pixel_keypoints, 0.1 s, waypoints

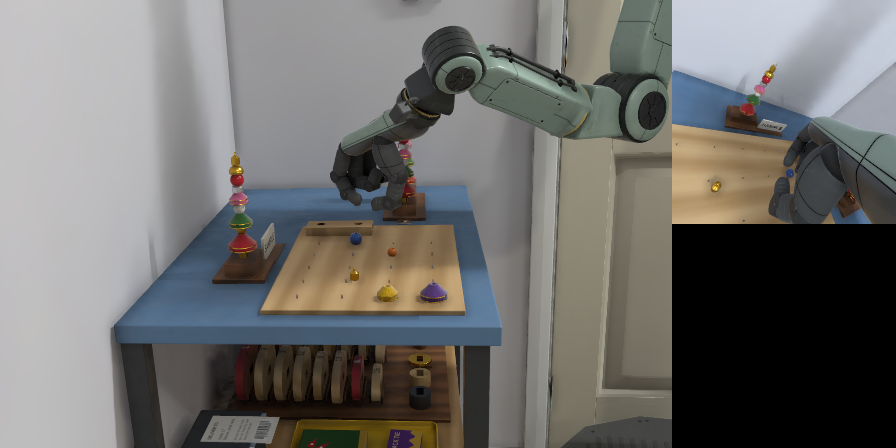R 49 -24 1121, -1 94 34, -74 -23 63, 9, tips 22 36 129, 24 77 130, 8 52 89, -13 49 79. Base. Camera 1155, -4 -96 -29

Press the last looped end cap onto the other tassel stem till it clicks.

R526400456531523458519517456t500500500i500500500m500500500r500500499 B499500500
